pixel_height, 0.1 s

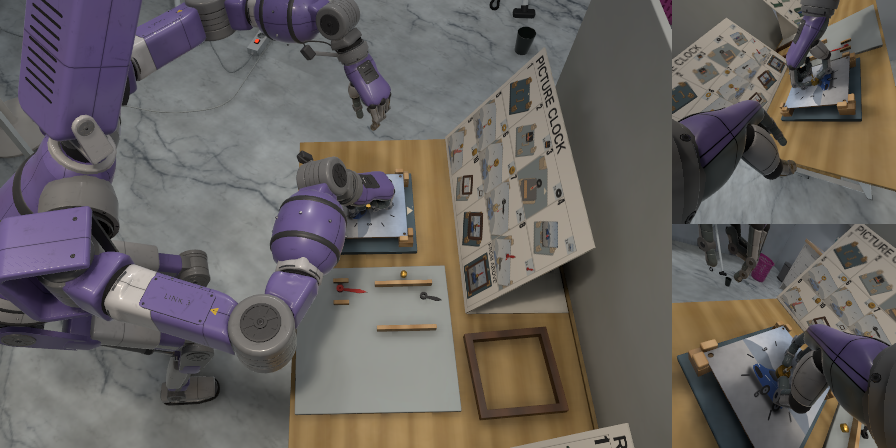R 34 1010 625, 0 100 0, 88 0 47, 7, tips 17 31 106, 21 61 107, 6 44 71, -10 40 63. L 32 967 820, 0 100 0, -64 0 77, 16, tips 15 -25 125, 15 -68 125, 6 -43 74, -10 -41 66. Base. Camera 1043, -3 86 50, 100 4 0

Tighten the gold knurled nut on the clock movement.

R368206034500534500493t502515492i500485492m500500498r500500498 L366118077500500500499t500499500i500500500m500500500r500500500 B500500500
